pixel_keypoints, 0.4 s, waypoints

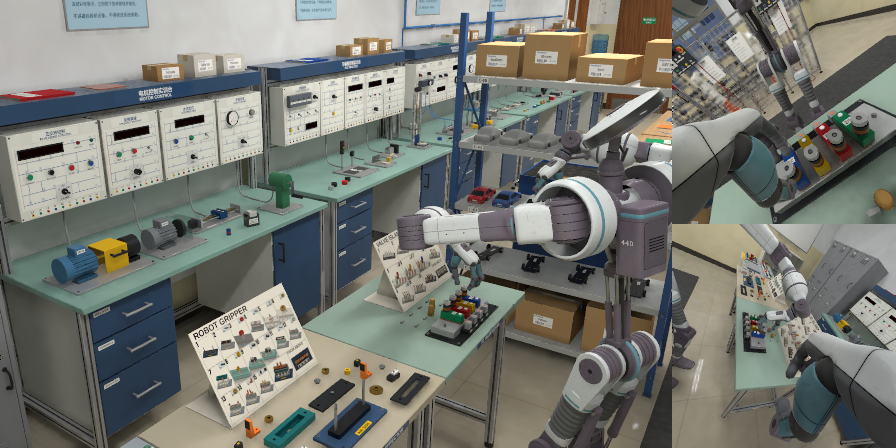R 882 -111 2634, 0 94 34, -93 12 -34, 22, tips 24 29 133, 25 88 135, 9 54 92. L 503 231 2462, -1 94 33, -78 -22 59, 39, tips 21 -28 153, 34 -88 154, 9 -87 154. Base. Camera 1169, 0 -94 -34

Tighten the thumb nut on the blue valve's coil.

R711418500713458501703460499t500500500i500500500m500499500 L629544500618584497635588502t500500500i500500500m501500500 B500500500
